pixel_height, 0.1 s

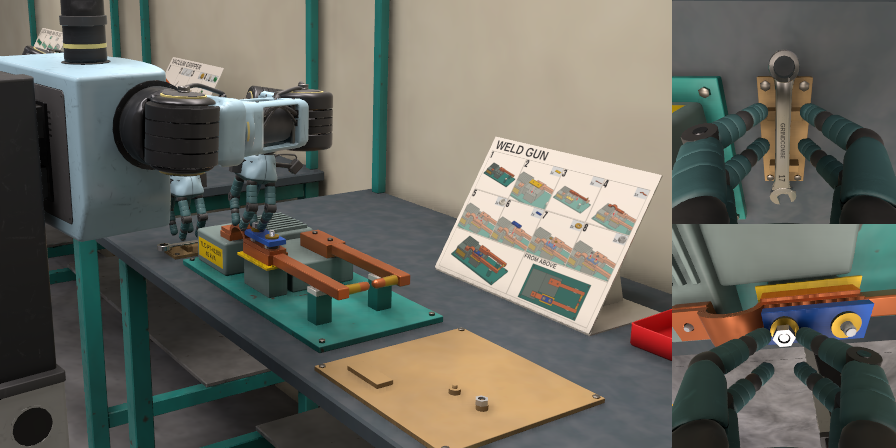R -161 481 1704, -16 98 -8, 47 0 -88, 20, tips 18 -18 131, 19 18 131, -19 17 131, -19 -17 131. L -320 571 1946, 0 100 0, -54 0 84, 27, tips 19 22 131, 19 -22 131, -19 -22 131, -19 22 131. Base. Camera 611, 0 27 96, 100 -1 0

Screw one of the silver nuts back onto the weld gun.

R252221130501422500499t500500500i500500500m500500500r500500500 L185229040500500500501t500500500i500499500m500499500r500501501 B500500500
